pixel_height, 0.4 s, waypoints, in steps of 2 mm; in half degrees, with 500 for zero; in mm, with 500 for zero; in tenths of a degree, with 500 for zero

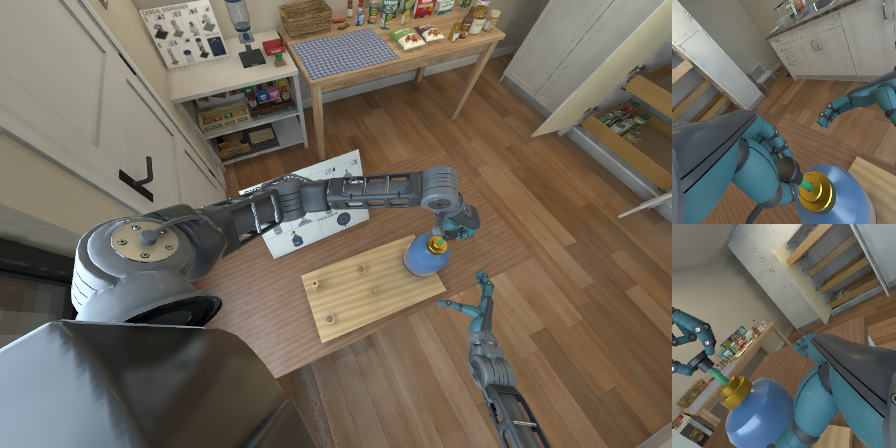R 364 684 133, -51 28 82, 85 0 53, 96, tips 16 -36 106, 21 130 107, 4 130 108, -12 131 105. L 322 579 255, 3 100 2, -100 3 5, 28, tips 15 -25 124, 24 -69 125, 5 -68 125, -10 -43 56. Base. Camera 1668, 0 90 44, 100 0 0

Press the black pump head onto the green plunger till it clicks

R456283492t500500500i500500499m499500500r500500500 L447234538500500501485t502479494i499511497m500508497r500500500 B500500500
